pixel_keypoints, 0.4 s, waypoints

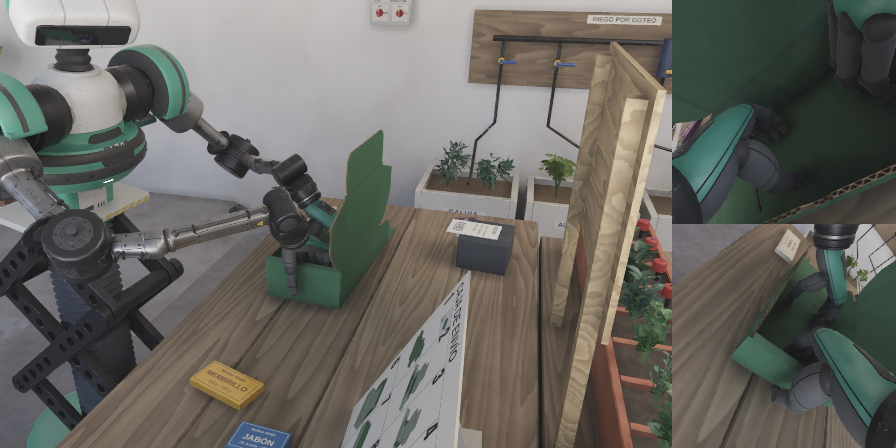R -74 122 1173, -2 93 36, 36 -33 87, 31, tips 15 25 124, 21 70 126, 4 71 125, -13 70 122, -28 71 109. L -12 80 1317, 0 91 40, -93 -15 33, 59, tips 15 -10 125, 21 -85 125, 4 -84 125, -13 -86 122, -28 -88 109. Base. Camera 1406, 0 -91 -41

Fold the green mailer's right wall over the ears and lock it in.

R464507499458596502468582497t500500500i499497499m500500500r500500500l500500500 L494482503477550504511559502t500502500i500500500m500499501l500500500 B500500500
